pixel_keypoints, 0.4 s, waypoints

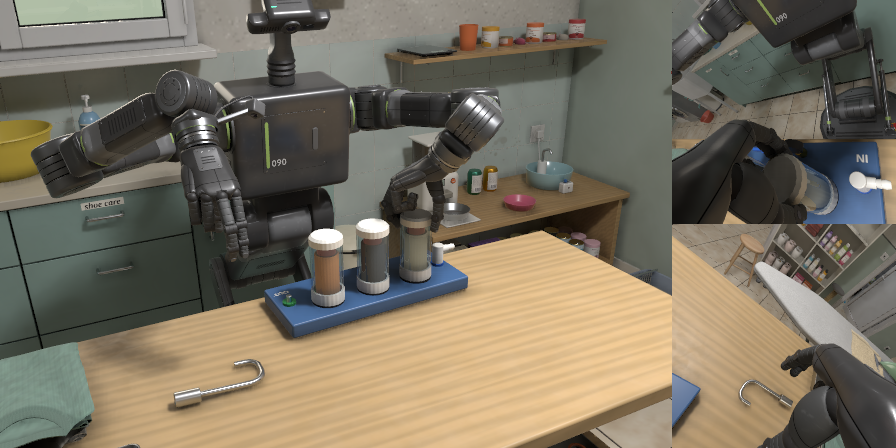R -163 20 937, 3 92 39, 41 34 -84, 90, tips 15 -6 125, 24 99 126, 7 99 126, -10 40 66, -21 39 60. L 143 -4 1125, 3 92 39, 87 16 -46, 50, tips 15 -11 124, 24 -75 125, 7 -77 125, -10 -40 62, -21 -39 56. Camera 576, -3 -92 -39

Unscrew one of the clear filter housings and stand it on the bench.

R383404500382500498402537502t500500500i500500500m500500500r500500500l500500500 L579398499593495508562492489t502477497i498512498m499512497r500499495l500499497
